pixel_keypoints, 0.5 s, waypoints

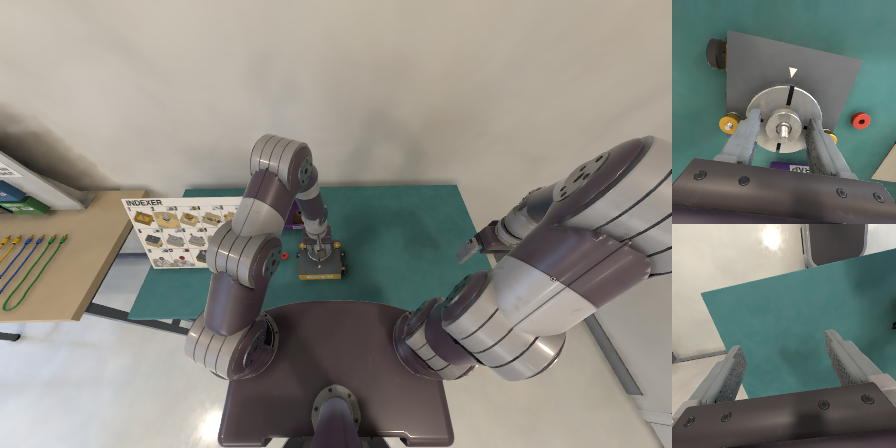R 391 90 608, 0 54 84, -100 0 0, 94. L -63 90 843, 0 54 84, -100 3 -2, 54. Base. Head 0 57. Camera 865, 0 -54 -84

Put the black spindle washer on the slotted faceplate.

R670515500 L480508489474533491490532490 B500500500
